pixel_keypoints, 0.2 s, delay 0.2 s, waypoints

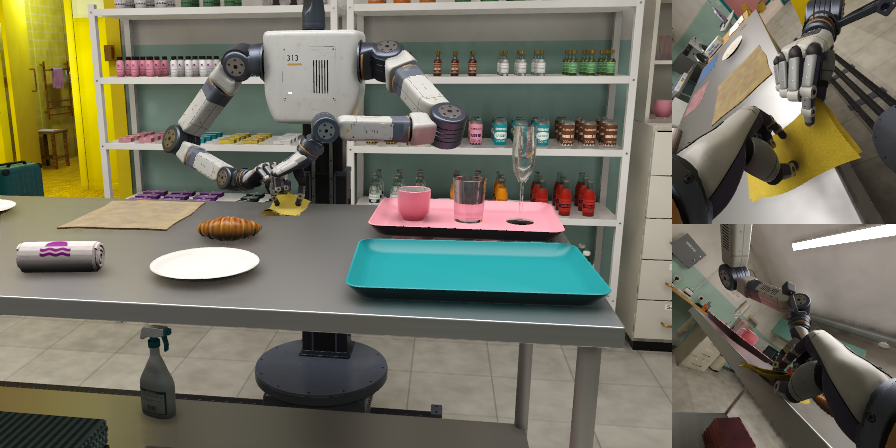R -139 -89 1874, 59 64 -50, 40 -77 -50, 9, tips 15 29 125, 15 61 126, 7 44 74, -10 41 66, -21 39 59. L -128 -60 1810, 1 97 23, 100 1 -8, 25, tips 15 -19 124, 15 -75 125, 6 -43 74, -10 -40 66, -22 -39 60. Base. Camera 1288, -1 -97 -24

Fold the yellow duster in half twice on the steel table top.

R425413500446456499449448500t500509500i502490500m500500500r500500500l500501499 L450401500458468501445468500t501492500i501508500m500500497r500500497l501500497 B500499500
